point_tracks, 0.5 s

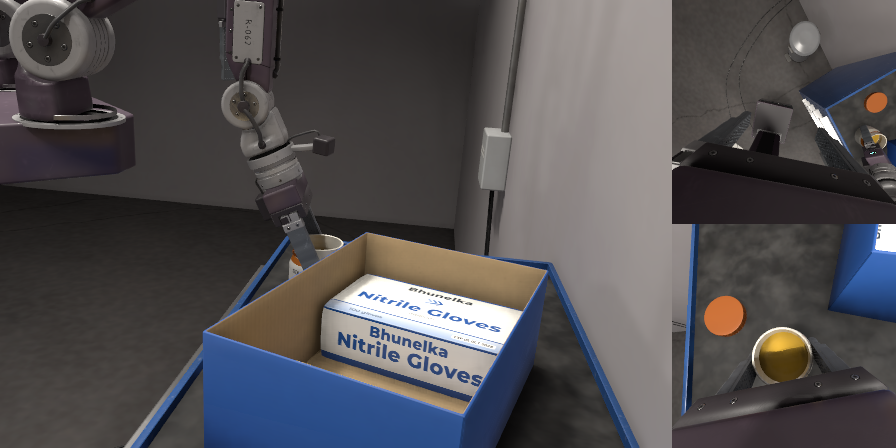R -22 66 939, 37 89 27, -4 30 -95, 81. L -172 -272 1175, -5 95 30, 59 28 -76, 110. Camera 1338, 5 -95 -30
0: (288.0, 194.8, 0.907)
1: (321.8, 256.0, 0.987)
2: (317.8, 281.1, 0.891)
10: (242.6, 7.7, 1.138)
11: (259.4, 79.8, 1.125)
12: (225.9, 72.7, 1.224)

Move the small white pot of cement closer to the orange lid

0: (287.5, 196.1, 0.908)
1: (321.7, 254.0, 1.002)
2: (316.6, 286.4, 0.878)
10: (242.6, 7.8, 1.138)
11: (259.4, 79.8, 1.125)
12: (225.9, 72.8, 1.224)
